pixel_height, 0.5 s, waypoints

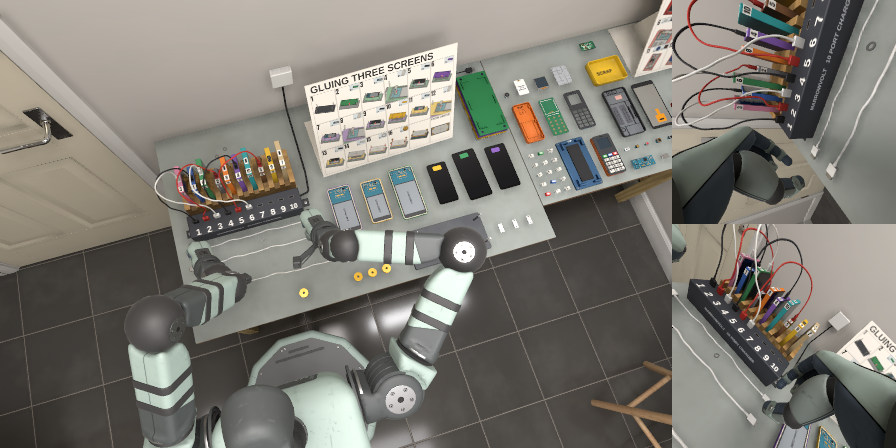R -51 1111 285, -13 99 -5, -36 0 93, 11, tips 13 23 105, 13 56 105, 6 36 63, -8 34 55. L -333 1151 211, -44 89 -14, 28 -1 -96, 8, tips 13 -24 104, 13 -54 105, 5 -36 62, -8 -34 55. Base. Camera 1253, 2 96 26, 100 -2 0

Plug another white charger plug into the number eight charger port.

R306230142500500500501t500500500i500500500m500500500r500500500 L198266011499498517501t500500500i500501500m500500499r500500500
